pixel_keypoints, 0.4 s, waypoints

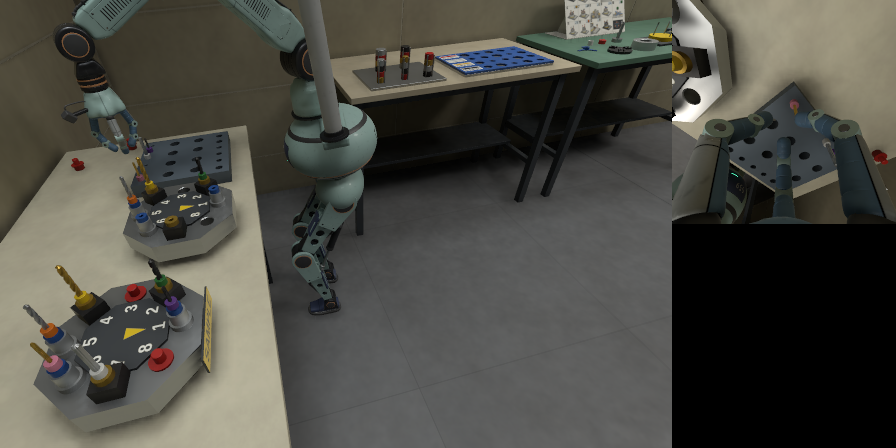R -571 -210 950, 6 78 63, -57 -49 66, 31, tips 0 -23 146, 20 12 146, -21 12 146. Base. Camera 1437, -5 -77 -63

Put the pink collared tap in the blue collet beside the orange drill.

R273329543294397539290385542t500499500i500500500m499500500 B500500500
